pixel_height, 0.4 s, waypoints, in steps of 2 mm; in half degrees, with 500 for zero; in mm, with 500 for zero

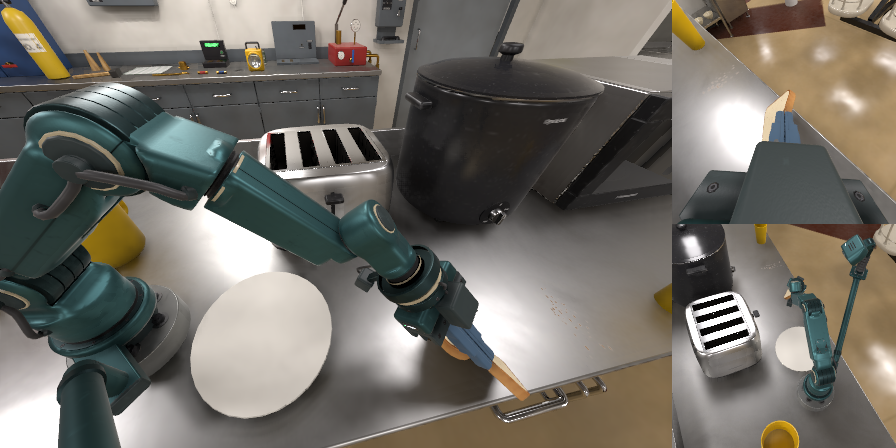R 185 319 88, 66 69 -29, -56 20 -80, 0. Camera 1310, 0 70 71, 100 0 0

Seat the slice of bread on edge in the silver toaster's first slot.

R458241560497475498499
